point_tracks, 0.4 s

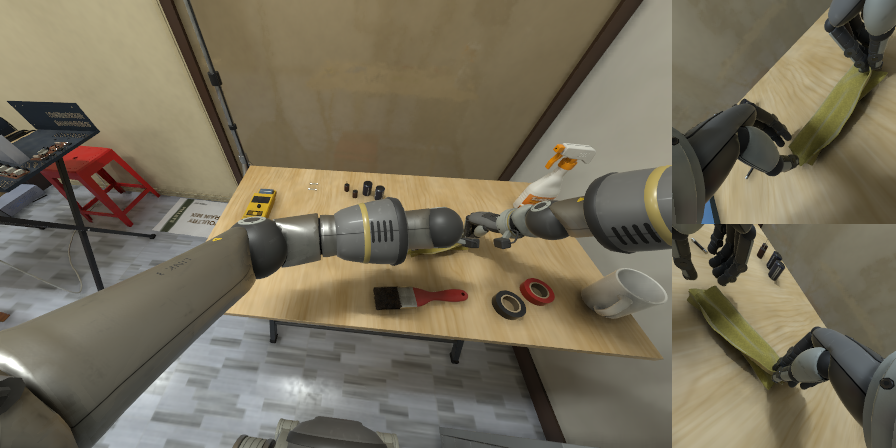R 354 41 605, 0 65 76, -34 -71 61, 0, tips 12 34 106, 18 43 106, 3 39 106, -11 38 102, -23 40 92. L 202 47 588, 0 64 76, -9 76 -64, 20, tips 12 -23 104, 18 -56 105, 3 -56 105, -10 -56 102, -23 -57 92. Camera 526, 0 -65 -76
0: (489.3, 206.9, 0.514)
1: (468.8, 241.0, 0.599)
2: (463.6, 235.4, 0.611)
3: (0.012, 0.034, 0.106)
4: (0.018, 0.043, 0.106)
5: (0.003, 0.039, 0.106)
6: (-0.011, 0.038, 0.102)
7: (-0.023, 0.040, 0.092)
10: (426.4, 209.3, 0.496)
11: (413.1, 247.3, 0.575)
12: (411.2, 234.8, 0.601)
13: (0.012, -0.023, 0.104)
14: (0.018, -0.056, 0.105)
15: (0.003, -0.056, 0.105)
16: (-0.010, -0.056, 0.102)
17: (-0.023, -0.057, 0.092)

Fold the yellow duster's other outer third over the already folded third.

0: (489.1, 206.9, 0.514)
1: (468.7, 240.9, 0.599)
2: (463.5, 235.3, 0.611)
3: (0.014, 0.053, 0.100)
4: (0.017, 0.034, 0.102)
5: (0.004, 0.034, 0.104)
10: (431.3, 216.1, 0.492)
11: (417.1, 252.7, 0.572)
12: (415.2, 241.2, 0.596)
13: (0.013, -0.028, 0.104)
15: (0.003, -0.055, 0.105)
16: (-0.010, -0.053, 0.102)
17: (-0.023, -0.055, 0.092)
